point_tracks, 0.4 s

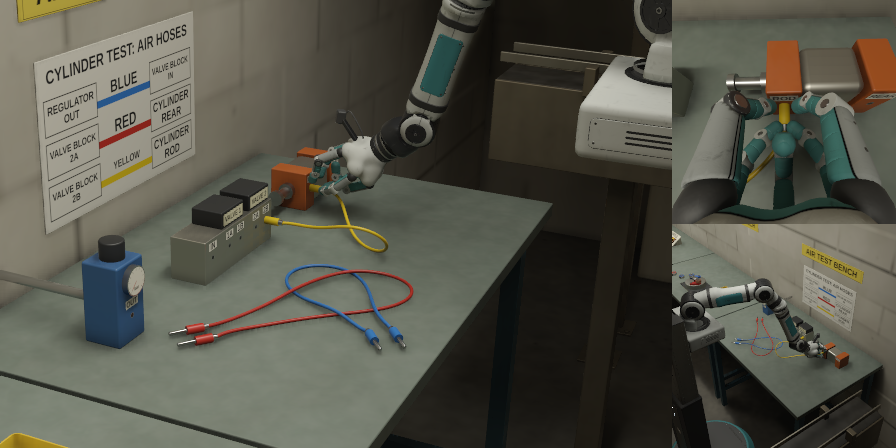R -23 -78 2262, -72 44 53, 69 49 53, 25, tips 0 -28 146, 27 -9 147, 5 11 146, 12 -17 93, -10 0 145. Base. Camera 826, 3 -93 -37
0: (367.6, 156.2, 2.198)
1: (316.0, 178.8, 2.250)
2: (331.4, 190.0, 2.274)
3: (0.000, -0.028, 0.146)
4: (0.027, -0.009, 0.147)
5: (0.005, 0.011, 0.146)
6: (0.012, -0.017, 0.093)
7: (-0.010, 0.000, 0.145)
base: (0.000, 0.000, 0.000)

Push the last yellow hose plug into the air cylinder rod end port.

0: (369.8, 158.9, 2.199)
1: (318.4, 181.2, 2.251)
2: (332.5, 191.5, 2.273)
5: (-0.005, -0.005, 0.135)
7: (0.007, 0.004, 0.134)
